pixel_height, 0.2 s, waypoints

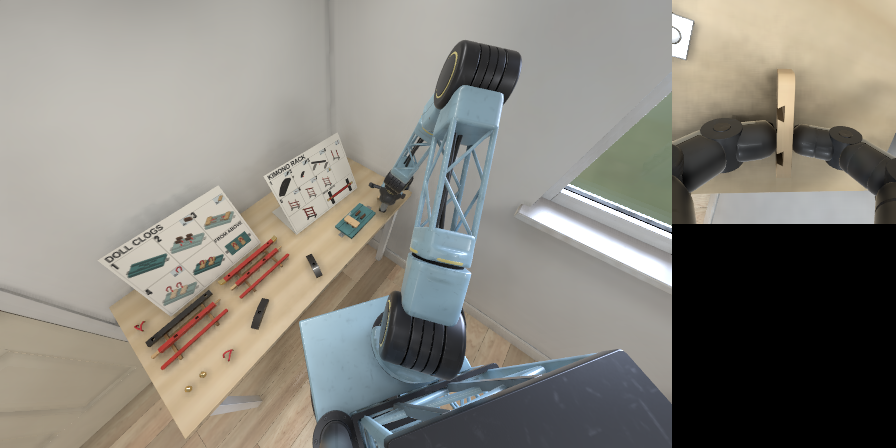R 250 884 785, 4 90 42, 39 -40 83, 7, tips 0 -16 158, 30 100 174, 0 14 160, -30 110 169. Base. Camera 905, 0 81 59, 100 0 0

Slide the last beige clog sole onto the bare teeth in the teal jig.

R384200029500500500505t500496500i500500500m500503500r500500500 B500500500
